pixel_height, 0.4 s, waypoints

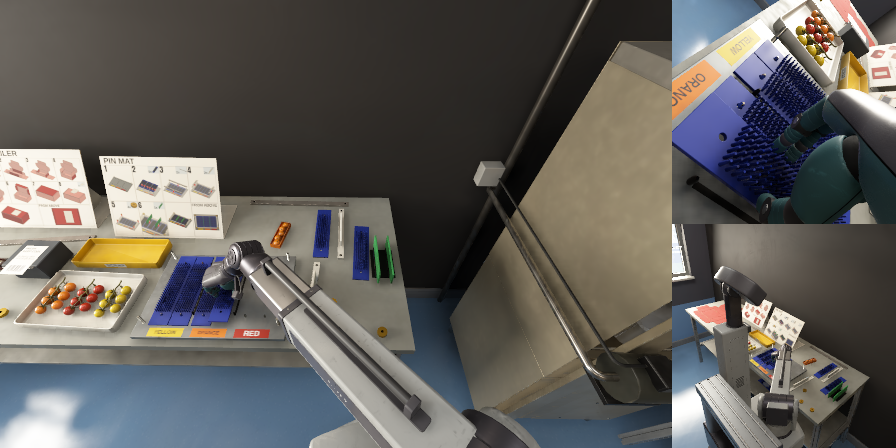R -336 766 456, -1 99 12, -100 -1 3, 38, tips 14 18 122, 24 71 123, 6 71 123, -8 29 64, -17 31 57. Base. Head 1 46. Camera 832, 0 72 70, 100 0 0

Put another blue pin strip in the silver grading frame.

R223292065506501500485t504519496i499491498m499491496r500500499l500500501 B500500500 E500500
